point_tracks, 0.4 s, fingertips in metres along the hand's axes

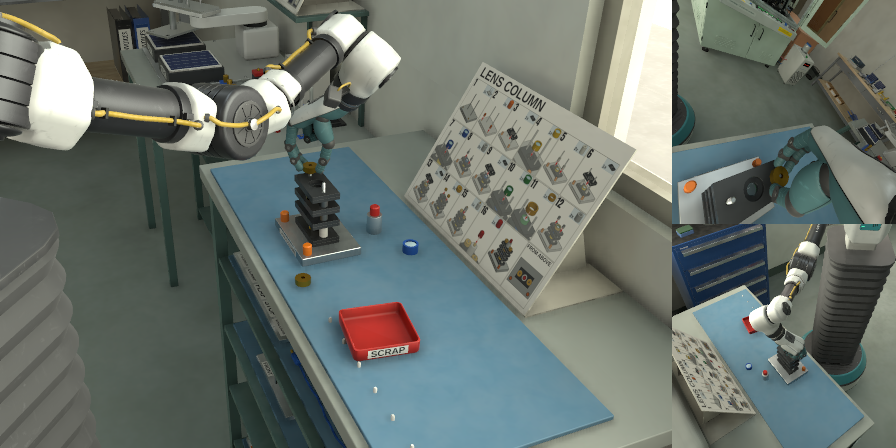R -45 -105 1316, -1 86 51, -89 -24 38, 20, tips 15 28 124, 24 62 125, 6 63 125, -10 43 56, -22 42 51. Base. Camera 1593, 1 -86 -51
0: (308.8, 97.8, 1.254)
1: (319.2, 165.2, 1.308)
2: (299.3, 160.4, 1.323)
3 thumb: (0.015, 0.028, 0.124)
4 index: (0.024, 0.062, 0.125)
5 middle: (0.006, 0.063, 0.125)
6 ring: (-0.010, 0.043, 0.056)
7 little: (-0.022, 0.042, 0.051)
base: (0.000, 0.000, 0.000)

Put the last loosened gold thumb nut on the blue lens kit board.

0: (309.4, 93.9, 1.251)
1: (315.8, 160.8, 1.307)
2: (303.4, 157.8, 1.317)
3 thumb: (0.015, 0.038, 0.122)
4 index: (0.023, 0.056, 0.123)
5 middle: (0.006, 0.059, 0.123)
6 ring: (-0.011, 0.043, 0.055)
7 little: (-0.021, 0.042, 0.051)
